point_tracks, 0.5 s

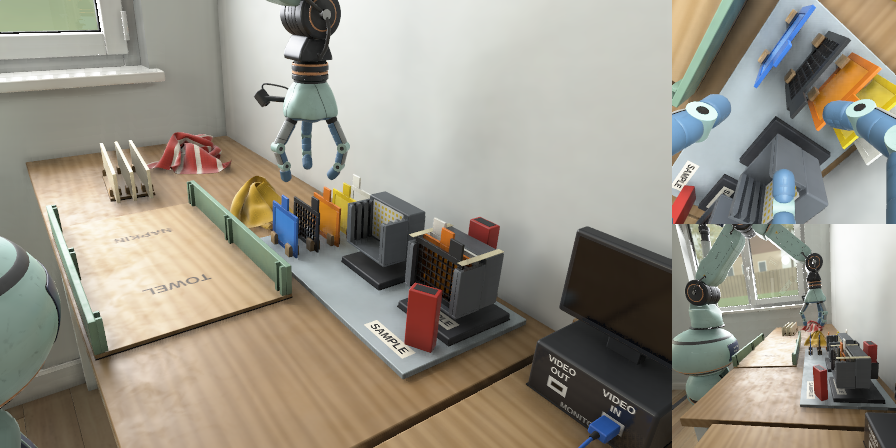R -45 -98 908, -2 91 41, 77 -25 59, 70, tips 0 -50 147, 34 20 147, -34 20 147. Base. Camera 462, 2 -91 -41
0: (309.2, 97.8, 0.859)
1: (288.2, 172.0, 0.881)
2: (329.3, 162.7, 0.934)
3: (0.000, -0.050, 0.147)
4: (0.034, 0.020, 0.147)
5: (-0.034, 0.020, 0.147)
base: (0.000, 0.000, 0.000)

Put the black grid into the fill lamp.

0: (314.9, 104.3, 0.875)
1: (300.6, 174.5, 0.911)
2: (328.4, 169.6, 0.939)
3: (0.000, -0.027, 0.147)
4: (0.022, 0.012, 0.147)
5: (-0.022, 0.012, 0.147)
